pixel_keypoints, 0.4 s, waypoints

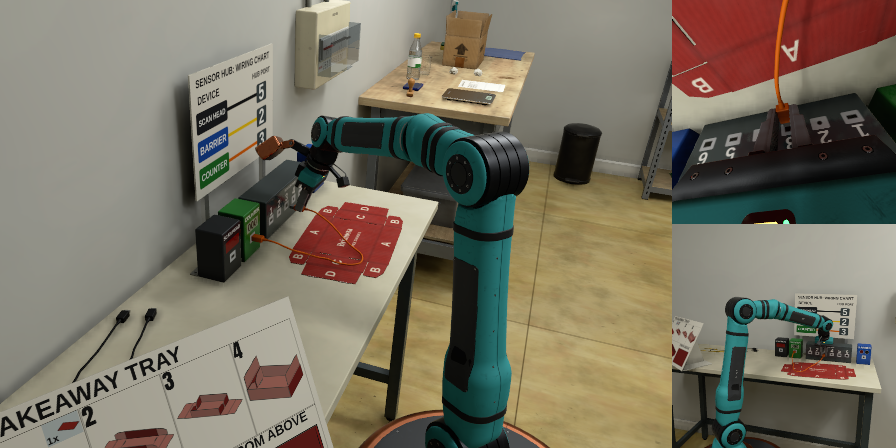R -93 -52 1647, -36 77 53, -35 41 -84, 16. Base. Camera 767, 5 -89 -45

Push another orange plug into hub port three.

R474414503461466499458471507 B500500500
